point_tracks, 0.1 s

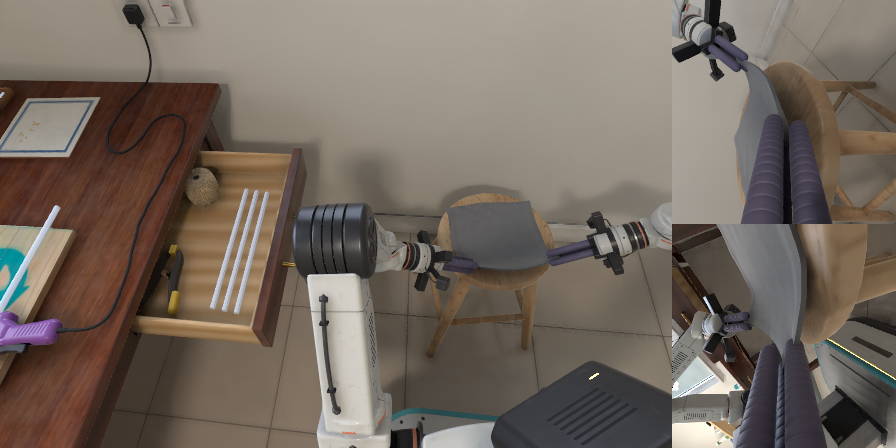R 518 81 1062, -87 31 38, 43 10 90, 9. L 322 100 1068, 93 16 32, -25 93 28, 9. Camera 1460, -8 -56 -83
0: (607.7, 241.9, 1.016)
1: (552.2, 256.6, 1.050)
2: (552.1, 257.0, 1.075)
10: (426.0, 257.9, 1.030)
11: (467.4, 270.0, 1.072)
12: (471.4, 259.2, 1.064)

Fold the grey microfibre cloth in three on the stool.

0: (607.4, 238.5, 1.017)
1: (551.7, 252.8, 1.051)
2: (552.2, 254.8, 1.072)
10: (425.6, 254.9, 1.029)
11: (467.9, 266.2, 1.069)
12: (470.4, 256.4, 1.066)
